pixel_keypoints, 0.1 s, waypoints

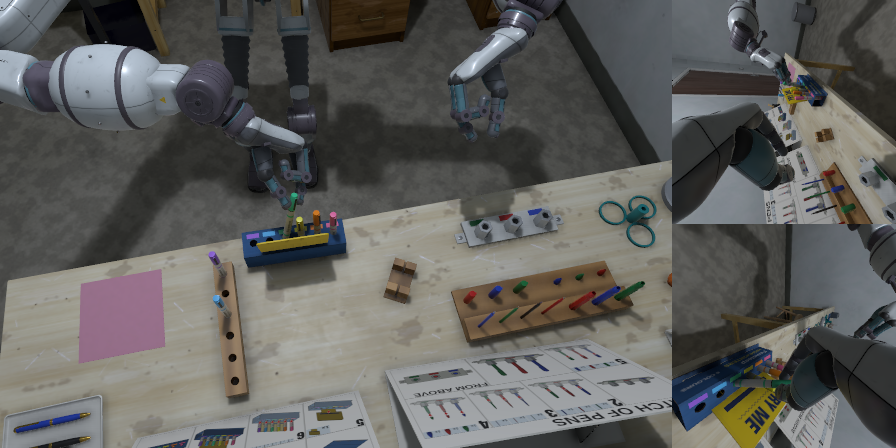R -86 -51 940, 22 95 21, 84 -29 45, 0, tips 22 45 153, 24 73 155, 9 56 79. L 266 -172 881, 18 95 25, 97 -22 12, 8, tips 22 -38 154, 23 -78 155, 9 -54 93. Base. Camera 987, 1 -44 -90

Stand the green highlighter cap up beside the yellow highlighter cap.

R439371500449464500458460500t506525490i505475490m500500500 L635257500649357500638360501t500500500i500500500m500500500 B500500500
